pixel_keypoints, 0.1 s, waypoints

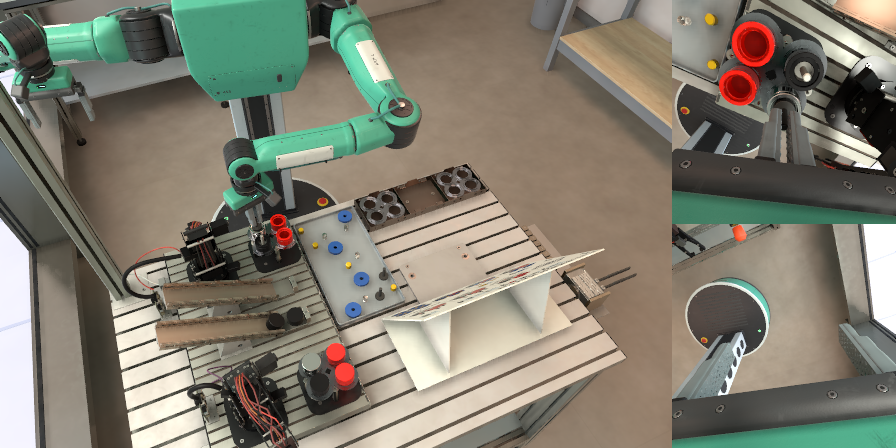R -633 -246 1173, 1 61 79, -98 17 -13, 110. L -201 -12 1258, 2 62 78, -79 50 -37, 7. Base. Camera 1926, -1 -62 -78

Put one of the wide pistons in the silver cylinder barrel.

R205276501258335500200347500 L412446505417497506422491504 B500500500
